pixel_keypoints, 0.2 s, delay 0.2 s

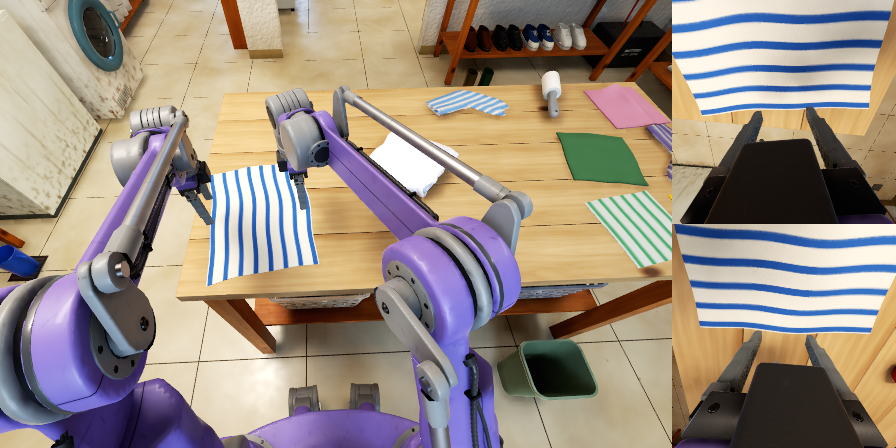R -85 -77 759, 0 53 85, -15 -84 53, 65. L -307 -39 735, 0 54 84, 24 82 -52, 64. Camera 670, 0 -54 -84

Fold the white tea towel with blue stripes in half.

R456404508465475507460436507 L351427509370497508372456508
